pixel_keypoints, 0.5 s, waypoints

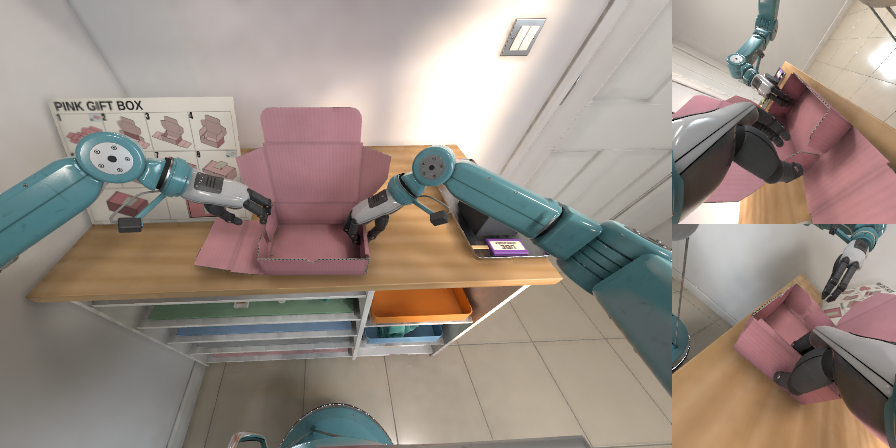R 70 36 534, 0 67 74, -100 0 -1, 3, tips 15 45 122, 21 63 125, 4 64 123. L -184 -11 476, 12 43 89, -99 13 7, 39, tips 15 -20 125, 21 -74 125, 4 -74 125. Base. Camera 452, 0 -67 -74

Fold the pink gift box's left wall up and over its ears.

R534465500532521500524521500t503525487i499482493m500492496 L333432553373500511398482494t500500500i500500500m499500499 B500500500
